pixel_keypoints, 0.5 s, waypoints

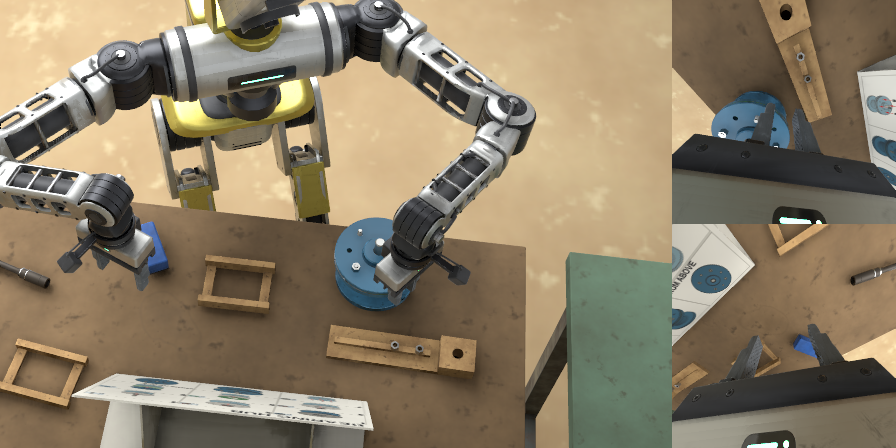R -341 76 1712, -6 53 85, -87 -44 22, 65. L 109 109 1762, -6 53 85, -70 58 -41, 26. Base. Camera 2466, 6 -53 -84

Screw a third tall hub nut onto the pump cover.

R279511500309587500266552500 L569604506553671505570642506 B500500500
